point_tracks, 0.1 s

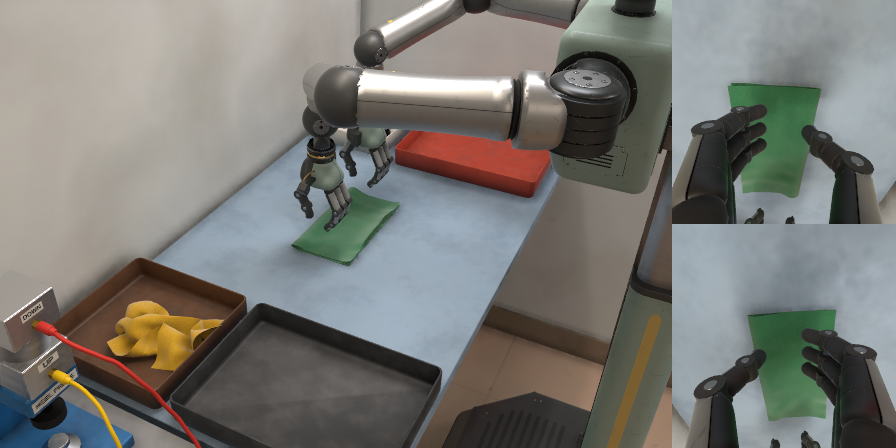R 68 -121 1680, -2 82 57, 88 28 -38, 40, tips 0 -30 145, 23 28 146, 0 28 147, -23 28 146. L -32 -18 1533, -1 82 57, -88 -28 39, 40, tips 0 30 145, 23 -28 146, 0 -28 146, -23 -28 146. Base. Camera 933, 0 -83 -56
0: (365.3, 127.9, 1.612)
1: (352.1, 169.5, 1.692)
2: (374.6, 175.9, 1.669)
3: (0.000, -0.030, 0.145)
4: (0.023, 0.028, 0.146)
5: (0.000, 0.028, 0.147)
6: (-0.023, 0.028, 0.146)
10: (320.4, 167.2, 1.464)
11: (308.5, 210.8, 1.544)
12: (332.4, 218.4, 1.521)
13: (0.000, 0.030, 0.145)
14: (0.023, -0.028, 0.146)
15: (0.000, -0.028, 0.146)
16: (-0.023, -0.028, 0.146)
base: (0.000, 0.000, 0.000)

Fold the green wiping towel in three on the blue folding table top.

0: (360.3, 125.9, 1.616)
1: (347.9, 167.8, 1.695)
2: (370.2, 173.9, 1.672)
5: (0.000, 0.028, 0.146)
10: (315.5, 164.7, 1.467)
11: (304.3, 208.6, 1.547)
12: (328.3, 216.0, 1.523)
15: (0.000, -0.028, 0.147)
